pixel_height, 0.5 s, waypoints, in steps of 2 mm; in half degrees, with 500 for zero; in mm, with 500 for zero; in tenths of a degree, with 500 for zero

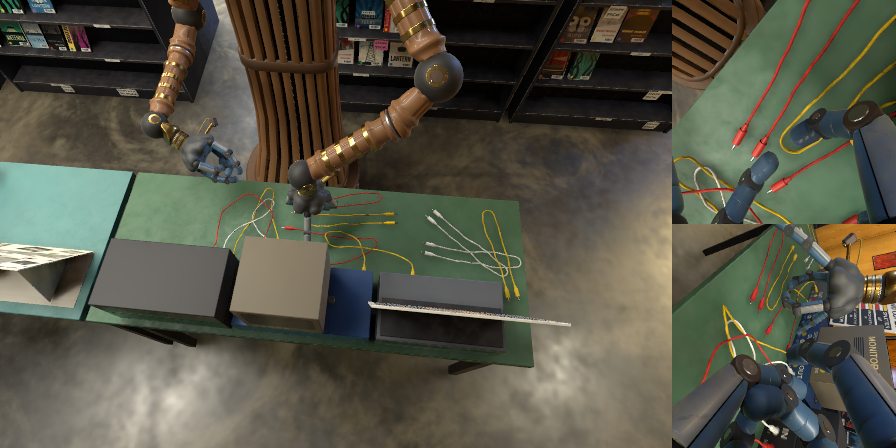R -356 1110 686, 83 40 -40, -17 -49 -86, 0, tips 0 17 152, 17 0 179, 0 -24 111, -17 0 178. L -109 1208 612, 2 99 16, 99 0 -11, 25, tips 0 22 163, 146 0 157, 0 -23 163, -146 0 157. Base. Camera 2061, -2 91 41, 100 3 0

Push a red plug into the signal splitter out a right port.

R234173476t500502501i500500500m500499502r500500500 L314212424500500500501t500500500i500500500m500501500r500500500 B500500500
